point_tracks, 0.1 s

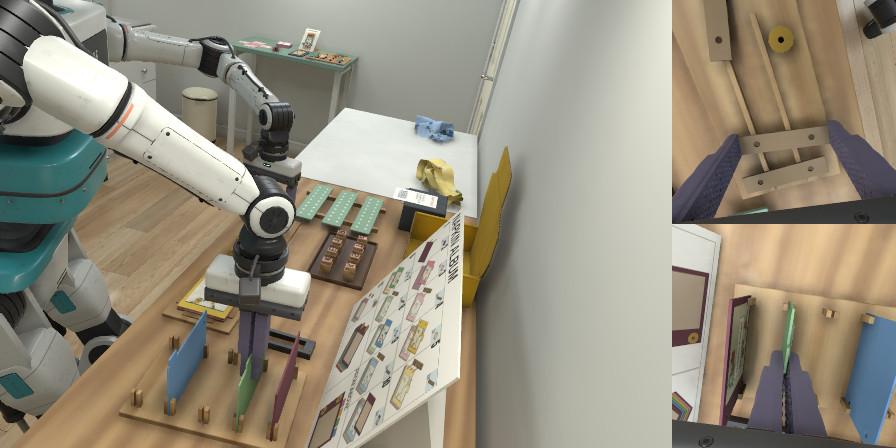R -121 205 733, -14 87 47, -98 -20 8, 4. L -167 -9 1232, -14 87 47, -91 -30 28, 92. Base. Camera 620, 14 -87 -47
0: (256.1, 298.7, 0.677)
1: (258.5, 367.7, 0.732)
2: (242.4, 364.0, 0.734)
10: (270.2, 173.8, 1.175)
11: (246.0, 212.6, 1.247)
12: (286.5, 226.4, 1.216)
base: (0.000, 0.000, 0.000)

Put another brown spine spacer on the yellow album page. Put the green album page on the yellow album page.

0: (256.4, 296.3, 0.675)
1: (257.4, 365.4, 0.730)
2: (243.9, 362.2, 0.732)
10: (270.4, 171.0, 1.172)
11: (247.4, 210.5, 1.243)
12: (285.6, 223.4, 1.214)
